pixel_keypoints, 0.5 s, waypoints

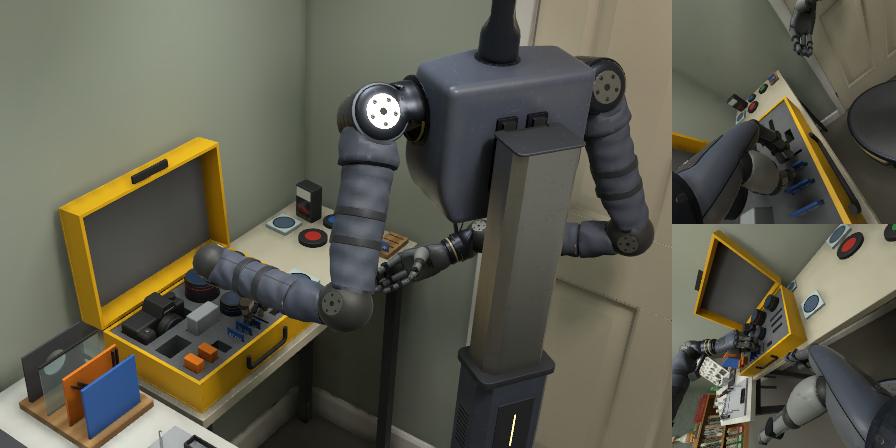R 119 114 1960, -62 48 -63, -69 7 72, 96, tips 15 -12 123, 21 106 124, 4 106 125, -13 107 122, -28 104 102. L -173 186 1934, -5 80 59, -57 47 -68, 12, tips 15 -33 124, 24 -60 125, 6 -60 125, -10 -42 57, -22 -41 53. Base. Camera 1290, 3 -85 -53

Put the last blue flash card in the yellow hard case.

R586537500t500500500i500500500m500500500r500500500 L475497568469568564479556566t500501500i499498500m500500500r500502508l501502507 B500500500
